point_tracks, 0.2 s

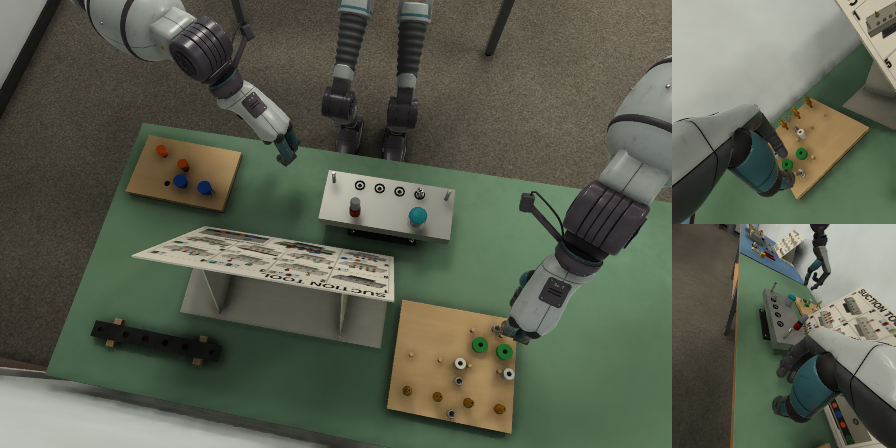R -128 -168 1003, 3 36 93, 73 63 -26, 32, tips 21 32 153, 34 84 155, 9 85 154. L 313 159 832, 3 35 94, 42 -85 31, 11, tips 21 -36 153, 24 -80 155, 9 -54 93. Base. Camera 1772, -3 -36 -93
0: (265.3, 111.8, 0.891)
1: (266.3, 137.2, 1.010)
2: (283.4, 151.4, 0.996)
3: (0.021, 0.032, 0.153)
4: (0.034, 0.084, 0.155)
5: (0.009, 0.085, 0.154)
10: (537.7, 299.6, 0.720)
11: (514.9, 305.2, 0.837)
12: (509.5, 321.4, 0.827)
13: (0.021, -0.036, 0.153)
14: (0.024, -0.080, 0.155)
15: (0.009, -0.054, 0.093)
base: (0.000, 0.000, 0.000)

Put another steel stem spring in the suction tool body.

0: (265.2, 111.8, 0.891)
1: (266.2, 137.1, 1.010)
2: (283.4, 151.5, 0.996)
10: (532.1, 305.7, 0.742)
11: (510.9, 310.7, 0.859)
12: (505.6, 326.5, 0.849)
13: (0.021, -0.036, 0.154)
15: (0.009, -0.055, 0.092)
